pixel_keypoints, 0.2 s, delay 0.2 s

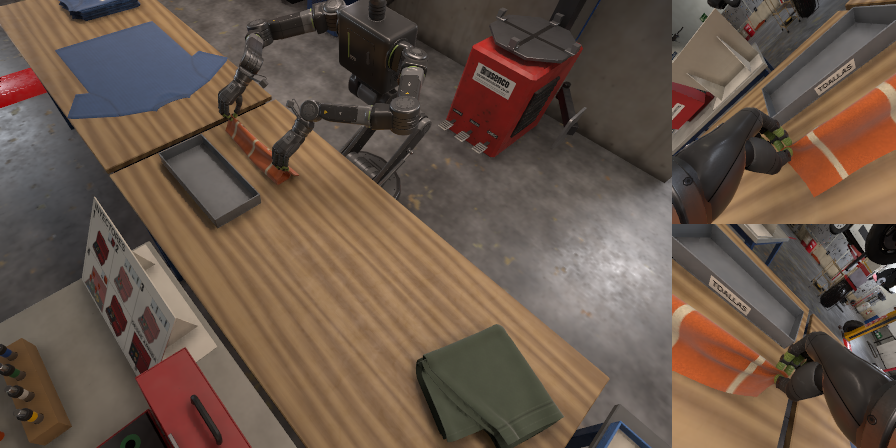R -409 -427 1522, -16 59 79, -72 48 -51, 5, tips 16 38 123, 21 59 125, 4 58 125, -12 54 122, -28 56 109. L -192 -219 1388, -12 62 77, 76 -44 48, 1, tips 16 -43 122, 21 -59 125, 4 -59 124, -12 -55 122, -28 -57 109. Base. Camera 1095, 6 -59 -81

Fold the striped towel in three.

R391292481393333479390334482t501511496i500492497m500498499r500500500l500500500 L443363479443404477440405480t500492497i499508498m500502499r500501500l500501500 B500500500
